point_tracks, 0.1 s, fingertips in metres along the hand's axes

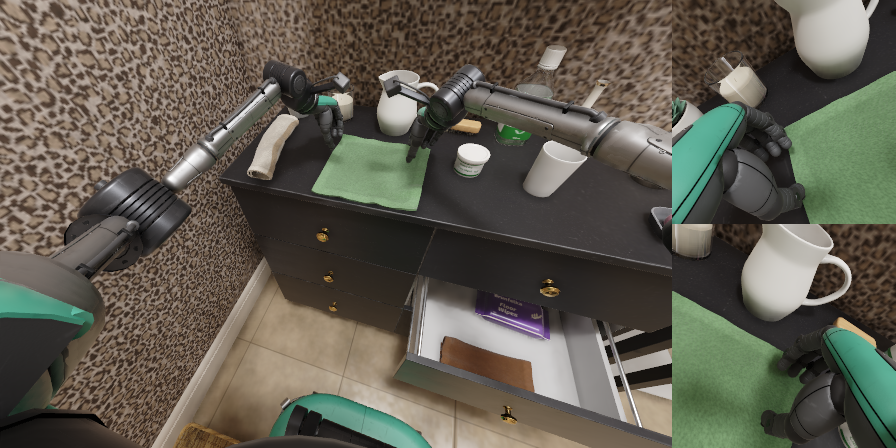R 184 -181 620, -12 55 83, 32 -77 56, 46, tips 15 17 125, 21 78 125, 4 78 125, -12 77 122, -27 79 109. L -3 -225 669, 24 62 74, -30 78 -56, 40, tips 15 -20 124, 21 -75 125, 4 -74 126, -13 -75 122, -28 -77 110. Base. Head 18 42. Camera 1266, -5 -64 -77
0: (432.5, 101.6, 0.521)
1: (408.8, 156.8, 0.601)
2: (413.0, 140.3, 0.638)
3 thumb: (0.015, 0.017, 0.125)
4 index: (0.021, 0.078, 0.125)
5 middle: (0.004, 0.078, 0.125)
6 ring: (-0.012, 0.077, 0.122)
7 little: (-0.027, 0.079, 0.109)
10: (321.1, 90.8, 0.580)
11: (330.3, 143.9, 0.653)
12: (337.2, 130.5, 0.686)
13 thumb: (0.015, -0.020, 0.124)
14 index: (0.021, -0.075, 0.125)
15 middle: (0.004, -0.074, 0.126)
16 ring: (-0.013, -0.075, 0.122)
17 little: (-0.028, -0.077, 0.110)
base: (0.000, 0.000, 0.000)
head: (0.313, 0.732)

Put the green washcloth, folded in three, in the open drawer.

0: (432.5, 101.9, 0.520)
1: (408.8, 156.6, 0.602)
2: (412.9, 140.8, 0.637)
3 thumb: (0.015, 0.018, 0.125)
4 index: (0.021, 0.075, 0.125)
5 middle: (0.004, 0.077, 0.125)
6 ring: (-0.012, 0.075, 0.122)
7 little: (-0.027, 0.078, 0.109)
10: (321.1, 91.2, 0.580)
11: (330.3, 144.2, 0.653)
12: (337.2, 130.8, 0.686)
16 ring: (-0.013, -0.074, 0.122)
